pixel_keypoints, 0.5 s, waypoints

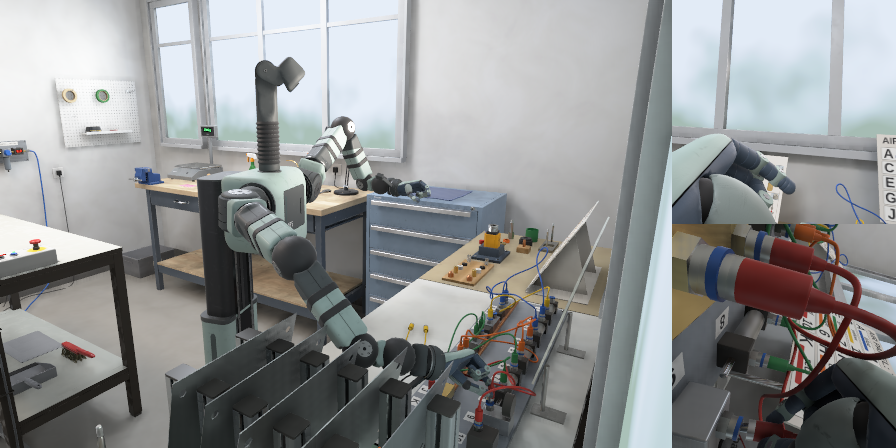R 301 326 918, 75 61 -26, 59 -44 67, 1, tips 9 29 104, 14 48 106, 6 38 53, -8 36 47. L 302 -94 1616, 30 61 -74, -89 46 2, 16, tips 13 -19 104, 13 -59 105, 6 -37 62, -8 -34 55. Base. Camera 632, -1 -97 -25

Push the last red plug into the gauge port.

R598695495646761499649754494t508529486i506470483m500500500r500500500 L571431498580463498592454498t500500500i500500500m500500500r500500500 B500500500
